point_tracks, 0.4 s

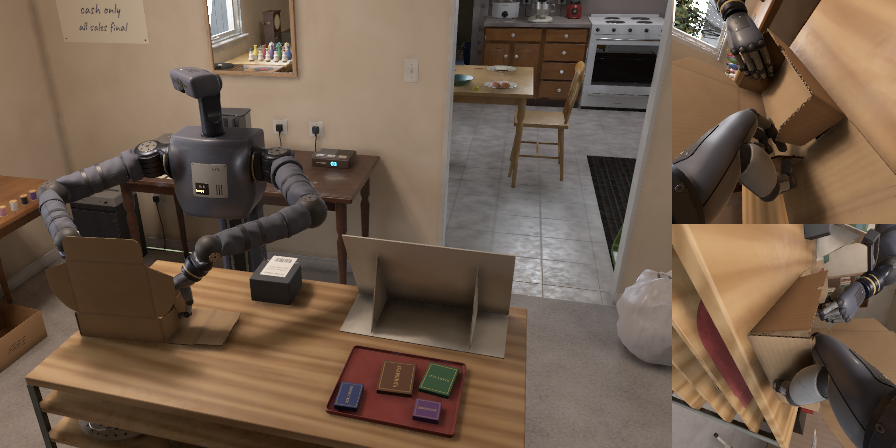R -659 242 1661, -5 97 -25, 99 2 -11, 3, tips 16 39 124, 23 57 125, 3 57 125, -12 56 122, -27 55 109. L -429 252 1602, -3 99 11, 99 4 -15, 8, tips 17 -29 108, 19 -53 106, 6 -49 66, -10 -43 56, -22 -42 51. Base. Camera 945, -3 -90 -43
0: (101.3, 267.9, 1.691)
1: (90.8, 310.9, 1.662)
2: (98.8, 311.2, 1.660)
3: (0.016, 0.039, 0.124)
4: (0.023, 0.057, 0.125)
5: (0.003, 0.057, 0.125)
6: (-0.012, 0.056, 0.122)
7: (-0.027, 0.055, 0.109)
10: (172.6, 273.6, 1.588)
11: (177.7, 318.5, 1.599)
12: (167.9, 317.8, 1.604)
13: (0.017, -0.029, 0.108)
14: (0.019, -0.053, 0.106)
15: (0.006, -0.049, 0.066)
16: (-0.010, -0.043, 0.056)
17: (-0.022, -0.042, 0.051)
base: (0.000, 0.000, 0.000)

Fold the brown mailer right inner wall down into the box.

0: (101.3, 270.4, 1.696)
1: (91.3, 313.2, 1.666)
2: (98.2, 313.5, 1.664)
3: (0.019, 0.070, 0.107)
4: (0.020, 0.040, 0.117)
5: (0.004, 0.047, 0.120)
6: (-0.012, 0.052, 0.120)
7: (-0.027, 0.054, 0.109)
10: (178.9, 264.8, 1.621)
11: (185.9, 309.3, 1.631)
12: (170.8, 307.9, 1.639)
13: (0.016, -0.020, 0.106)
14: (0.017, -0.072, 0.107)
15: (0.006, -0.044, 0.074)
16: (-0.010, -0.040, 0.063)
17: (-0.022, -0.040, 0.056)
